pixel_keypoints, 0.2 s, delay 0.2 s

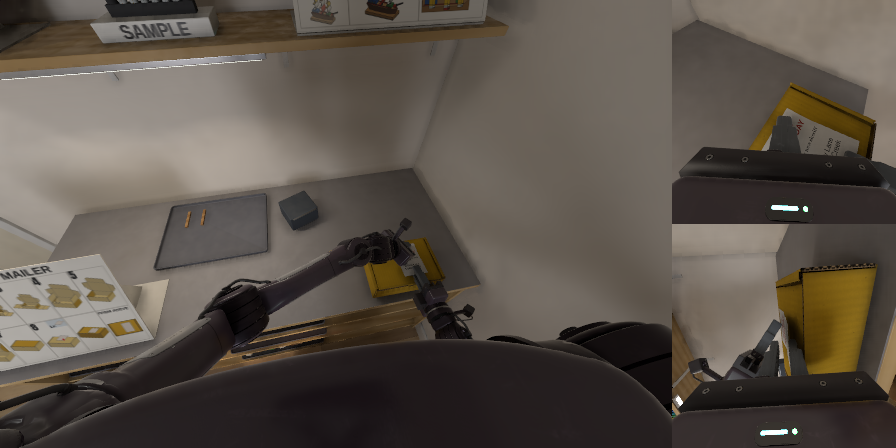R 252 149 703, -18 -67 72, 4 73 68, 13. L 239 73 758, 62 3 78, 57 67 -48, 0. Base. Head -9 54. Camera 1551, 0 -58 -81

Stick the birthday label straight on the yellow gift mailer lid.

R598623501580567506578573497 L553536508570536508566530508 B500500500
